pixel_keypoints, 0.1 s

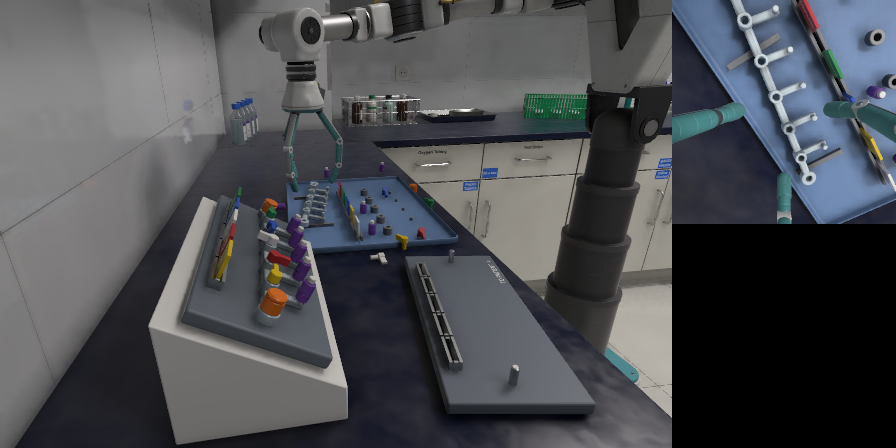R -63 -96 888, 3 92 38, 60 29 -74, 90, tips 0 -50 200, 44 26 200, -45 26 200. Base. Camera 326, -2 -92 -38

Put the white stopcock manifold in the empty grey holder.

R467351501458429493482443509t500508499i490494499m510494499 B500500500
